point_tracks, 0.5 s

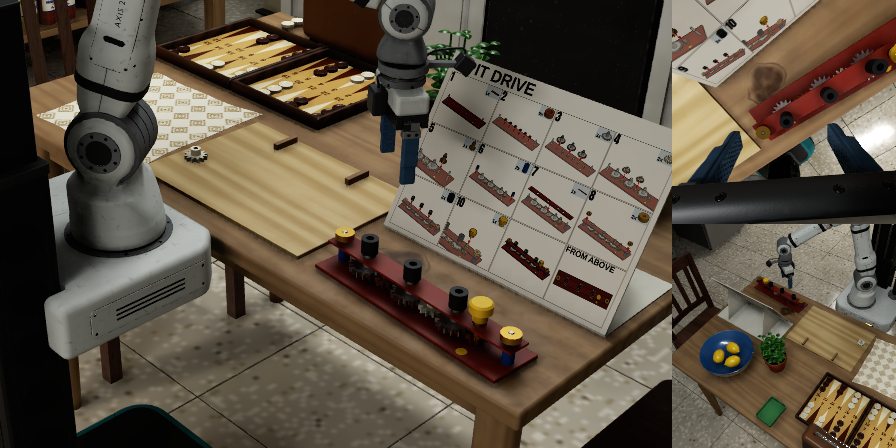R 87 -92 1598, -3 86 50, 23 50 -84, 89. Base. Camera 920, 3 -86 -50
0: (401.4, 80.4, 1.537)
1: (385.7, 141.6, 1.644)
2: (407.3, 176.1, 1.552)
base: (0.000, 0.000, 0.000)

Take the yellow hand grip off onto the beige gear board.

0: (450.3, 141.1, 1.461)
1: (460.4, 211.0, 1.546)
2: (423.6, 231.1, 1.494)
